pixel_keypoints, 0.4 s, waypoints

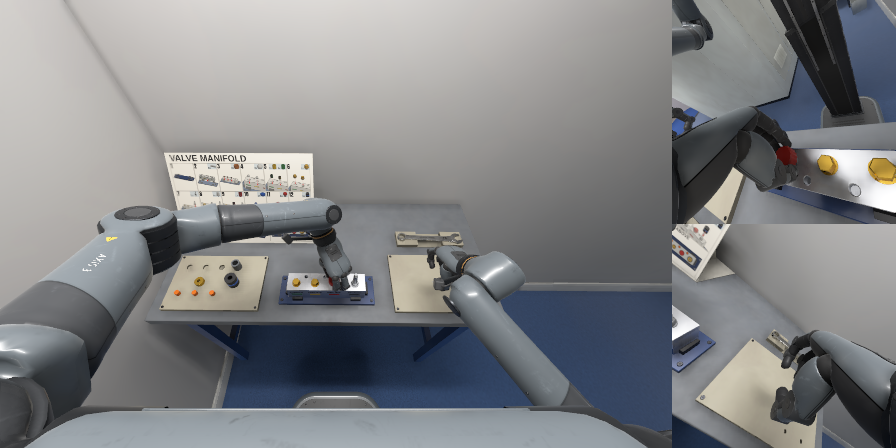R 270 135 665, 0 63 78, -1 -78 63, 16, tips 17 24 107, 26 69 109, 6 44 75, -13 40 66. L -8 164 728, 1 61 79, -57 -64 51, 26, tips 18 -26 123, 25 -68 125, 6 -69 125, -13 -42 57. Base. Head 0 52. Camera 753, 0 -62 -78

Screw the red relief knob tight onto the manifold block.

R615537500602585497597563504t500499500i500500500m500500499r500500500 L496550505499574500496587507t501489497i499507498m500506498r500501501 B500500500 E500500
